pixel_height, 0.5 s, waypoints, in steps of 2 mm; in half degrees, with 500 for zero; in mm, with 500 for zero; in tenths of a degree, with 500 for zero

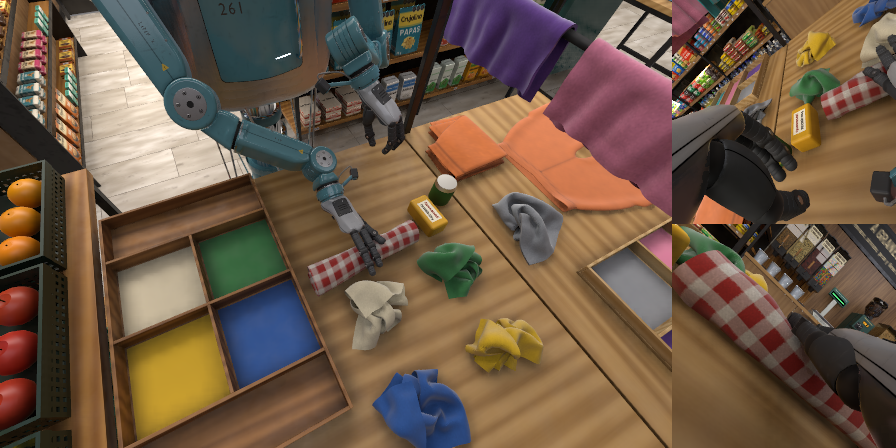R 74 642 329, 21 88 -43, 37 -48 -80, 29, tips 56 104 73, 27 143 97, 4 153 102. L 123 496 537, 7 100 -5, -79 9 60, 22, tips 15 -28 124, 21 -65 125, 4 -65 126. Base. Camera 1379, 3 85 53, 100 -4 0

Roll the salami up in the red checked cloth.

R354251367501500501502t497498504i500500500m500500500 L379144442500500500501i500500500m500500501 B500500500
